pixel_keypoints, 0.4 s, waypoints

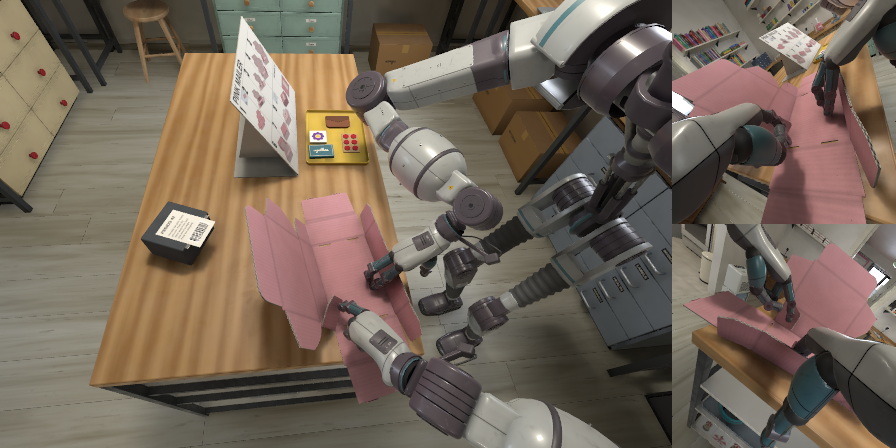R 158 131 817, -14 58 80, -95 14 -27, 119, tips 22 -14 152, 30 129 154, 6 131 155. L 51 251 707, -22 43 88, 66 73 -19, 0, tips 44 -96 117, 41 -136 149, 8 -50 80. Base. Camera 1574, 6 -56 -83

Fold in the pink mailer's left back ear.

R576543506586571504535587509t500500500i500501500m500496501 L536649527519671517512660516t501500500i500498500m500500500 B500500500
